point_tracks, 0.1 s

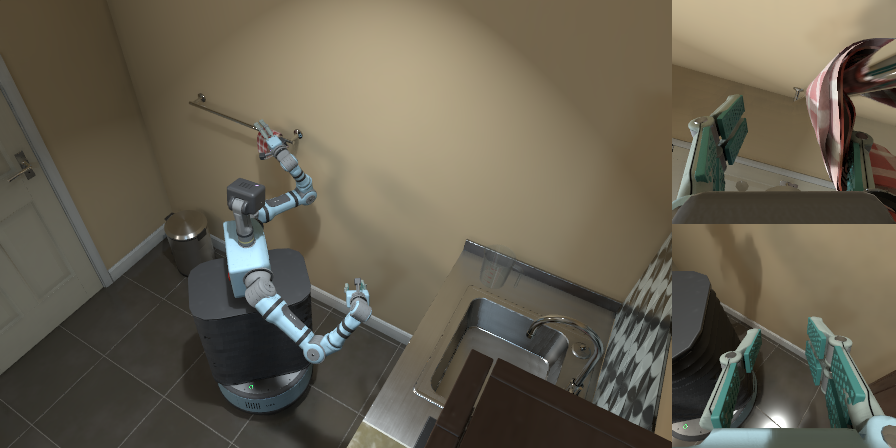R 73 248 2020, -6 -25 97, 100 -3 5, 47. L -324 -409 2246, -56 -67 49, 14 51 85, 80. Camera 2523, 0 -70 -71
0: (356.7, 297.9, 1.904)
1: (345.1, 286.1, 2.018)
2: (362.1, 285.5, 2.022)
10: (275.0, 146.1, 2.187)
11: (264.3, 137.4, 2.289)
12: (258.3, 122.2, 2.204)

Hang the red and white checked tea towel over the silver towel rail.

0: (356.6, 297.9, 1.904)
1: (345.1, 286.2, 2.018)
2: (362.1, 285.6, 2.022)
10: (275.2, 148.4, 2.197)
11: (264.6, 138.2, 2.296)
12: (257.6, 124.7, 2.208)
